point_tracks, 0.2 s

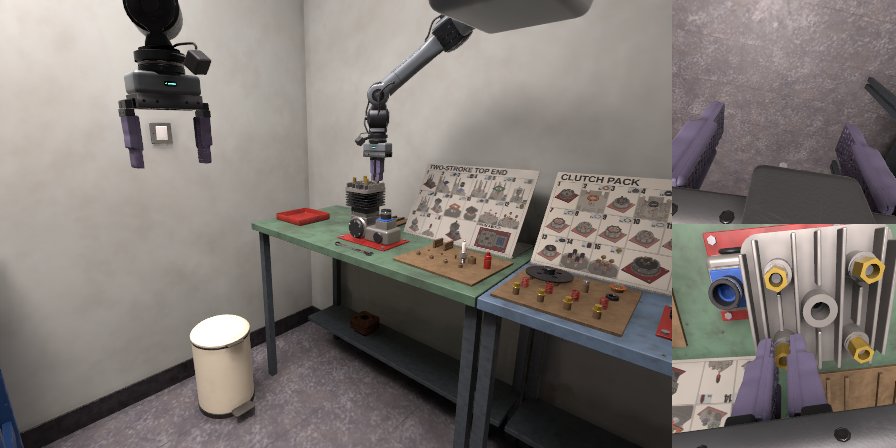R 149 -170 1311, 1 97 25, -76 -16 63, 12. L -258 -105 570, 1 97 25, 70 -19 68, 94. Base. Camera 403, -1 -97 -25
0: (376.7, 142.6, 1.280)
1: (379.7, 176.7, 1.300)
2: (372.4, 176.0, 1.321)
10: (161.8, 75.5, 0.539)
11: (206.1, 154.7, 0.609)
12: (132.7, 159.2, 0.531)
base: (0.000, 0.000, 0.000)

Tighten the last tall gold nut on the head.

0: (376.8, 142.6, 1.280)
1: (377.7, 176.7, 1.302)
2: (374.3, 176.1, 1.319)
10: (161.8, 75.4, 0.539)
11: (206.1, 154.6, 0.609)
12: (132.7, 159.1, 0.531)
